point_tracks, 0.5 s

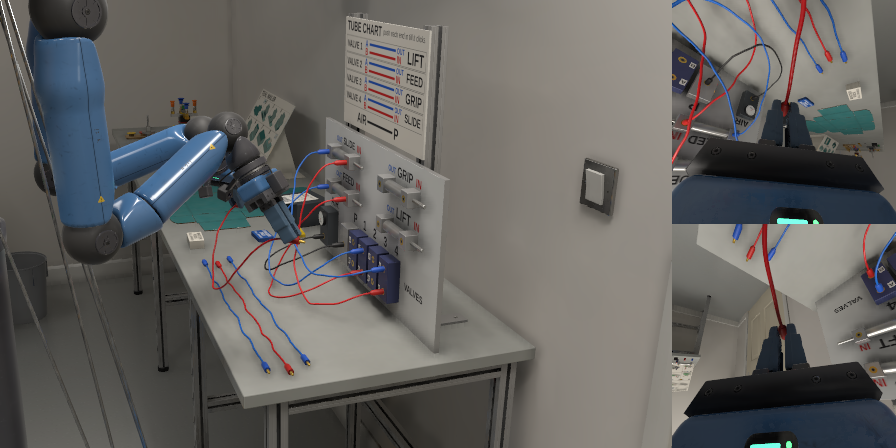R -86 19 1483, 52 85 6, 35 -28 89, 10. L -231 -56 1854, 25 62 74, -89 -16 43, 11. Base. Camera 734, 2 -95 -31
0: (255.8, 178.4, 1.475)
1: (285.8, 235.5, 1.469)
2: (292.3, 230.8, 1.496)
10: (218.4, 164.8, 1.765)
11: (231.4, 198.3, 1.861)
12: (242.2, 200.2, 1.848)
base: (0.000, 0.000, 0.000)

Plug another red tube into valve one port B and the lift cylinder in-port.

0: (259.1, 156.9, 1.452)
1: (296.6, 208.9, 1.482)
2: (295.7, 205.7, 1.501)
10: (217.9, 153.7, 1.708)
11: (244.9, 192.0, 1.783)
12: (249.1, 194.2, 1.767)
